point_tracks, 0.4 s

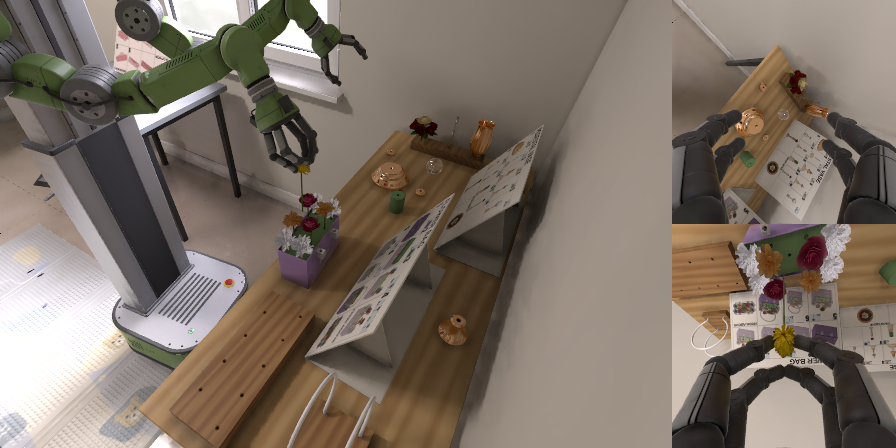R -70 -134 771, 47 83 31, 59 -56 59, 16, tips 19 -15 145, 18 17 146, -18 6 142, -18 -6 142. L 41 -501 1139, 63 41 66, 73 -61 -31, 95, tips 18 56 147, 18 -55 147, -18 -55 147, -18 55 147. Base. Camera 1535, 2 -71 -70
0: (273.5, 109.9, 0.734)
1: (297.0, 165.1, 0.761)
2: (307.8, 157.4, 0.782)
3: (0.019, -0.015, 0.145)
4: (0.018, 0.017, 0.146)
5: (-0.018, 0.006, 0.142)
6: (-0.018, -0.006, 0.142)
10: (323.4, 37.7, 1.060)
11: (361.4, 52.3, 1.121)
12: (334.9, 79.4, 1.157)
13: (0.018, 0.056, 0.147)
14: (0.018, -0.055, 0.147)
15: (-0.018, -0.055, 0.147)
16: (-0.018, 0.055, 0.147)
base: (0.000, 0.000, 0.000)

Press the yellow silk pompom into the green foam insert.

0: (277.6, 136.9, 0.785)
1: (301.8, 186.0, 0.817)
2: (307.7, 181.4, 0.829)
3: (0.019, -0.001, 0.140)
4: (0.018, -0.004, 0.137)
5: (-0.018, -0.002, 0.138)
6: (-0.018, 0.004, 0.137)
10: (323.5, 37.8, 1.061)
11: (361.5, 52.3, 1.121)
12: (334.9, 79.5, 1.157)
14: (0.018, -0.056, 0.147)
16: (-0.018, 0.056, 0.147)
